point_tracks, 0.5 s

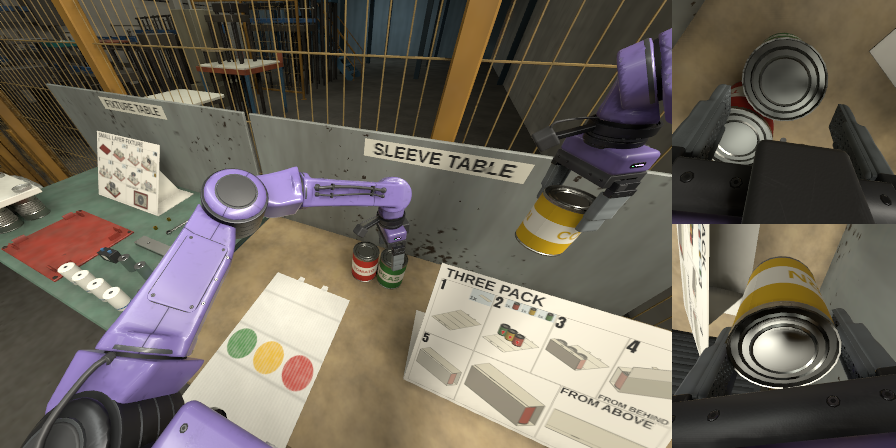R 414 -30 414, 13 74 66, -4 -66 75, 83. L 157 83 674, 14 73 67, 19 64 -74, 94. Base. Camera 1481, 0 -75 -66
0: (609.2, 141.1, 0.335)
1: (590.8, 225.5, 0.375)
2: (544.9, 190.6, 0.453)
10: (389.7, 221.2, 0.594)
11: (396.4, 266.7, 0.632)
12: (382.3, 237.9, 0.716)
base: (0.000, 0.000, 0.000)

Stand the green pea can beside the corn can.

0: (610.4, 139.8, 0.334)
1: (589.0, 222.6, 0.377)
2: (547.5, 191.3, 0.447)
10: (393.6, 231.3, 0.624)
11: (399.8, 274.1, 0.662)
12: (385.9, 245.6, 0.746)
